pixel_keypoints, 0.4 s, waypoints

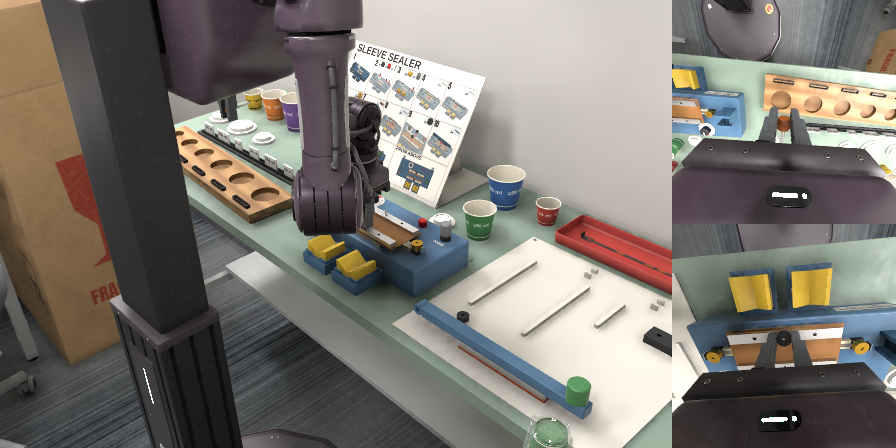R 51 -10 1329, 6 86 51, -64 -36 67, 21. L -225 -232 1440, 6 85 52, -64 -37 68, 17. Base. Camera 779, -6 -85 -52

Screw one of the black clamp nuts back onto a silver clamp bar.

R523406500527493505522487496 L384250500390332496395335504 B500500500
